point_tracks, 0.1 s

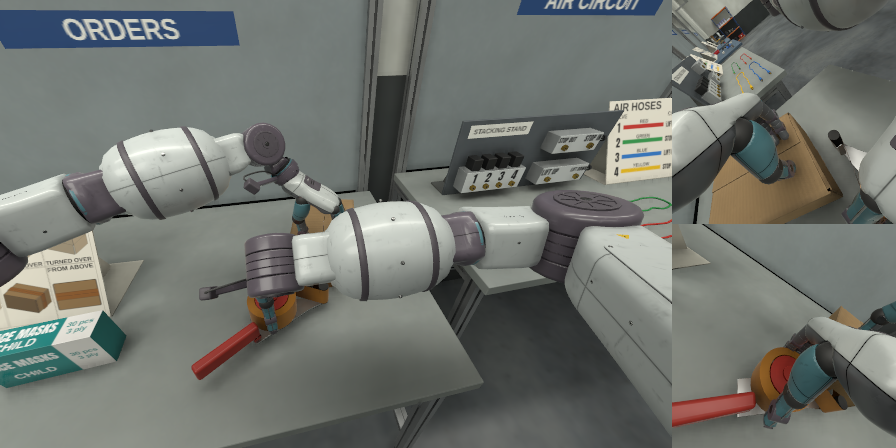R -151 171 599, -5 80 60, -25 -59 76, 107, tips 21 -11 153, 30 120 156, 5 113 155. L -39 32 649, -1 79 61, -100 -1 1, 40, tips 22 -28 153, 30 -88 154, 6 -88 154. Base. Head 0 38. Camera 568, 0 -79 -61
0: (263.1, 260.5, 0.527)
1: (271.0, 322.2, 0.550)
2: (267.6, 276.8, 0.648)
3: (0.021, -0.011, 0.153)
4: (0.030, 0.120, 0.156)
5: (0.005, 0.113, 0.155)
10: (317.5, 194.3, 0.576)
11: (307.1, 235.7, 0.650)
12: (331.3, 236.0, 0.649)
13: (0.022, -0.028, 0.153)
14: (0.030, -0.088, 0.154)
15: (0.006, -0.088, 0.154)
base: (0.000, 0.000, 0.000)
head: (-0.002, 0.663)

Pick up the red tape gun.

0: (269.4, 254.1, 0.507)
1: (272.6, 316.0, 0.534)
2: (269.7, 275.0, 0.621)
3: (0.022, 0.020, 0.157)
4: (0.029, 0.105, 0.159)
5: (0.006, 0.104, 0.154)
10: (318.2, 198.6, 0.583)
11: (306.0, 238.9, 0.656)
12: (332.5, 239.5, 0.656)
13: (0.020, -0.025, 0.154)
14: (0.031, -0.097, 0.155)
head: (0.000, 0.663)
